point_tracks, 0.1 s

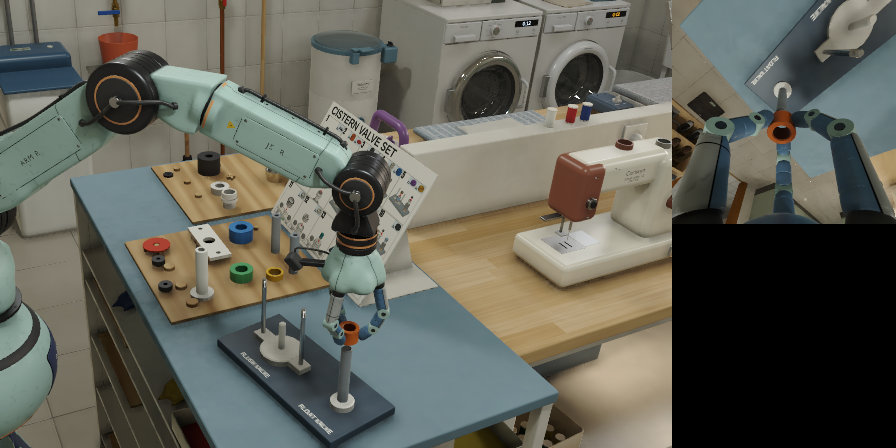R 19 163 1234, -7 88 48, 55 -37 75, 25, tips 0 -22 146, 16 9 145, -18 10 146. Base. Camera 902, 6 -87 -48
0: (353.5, 262.4, 1.177)
1: (339.4, 335.5, 1.217)
2: (355.1, 322.1, 1.251)
3: (0.000, -0.022, 0.146)
4: (0.016, 0.009, 0.145)
5: (-0.018, 0.010, 0.146)
base: (0.000, 0.000, 0.000)

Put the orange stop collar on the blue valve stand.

0: (353.3, 266.0, 1.179)
1: (342.0, 336.6, 1.225)
2: (352.4, 327.6, 1.247)
3: (-0.001, -0.007, 0.139)
4: (0.001, 0.000, 0.137)
5: (-0.002, -0.002, 0.137)
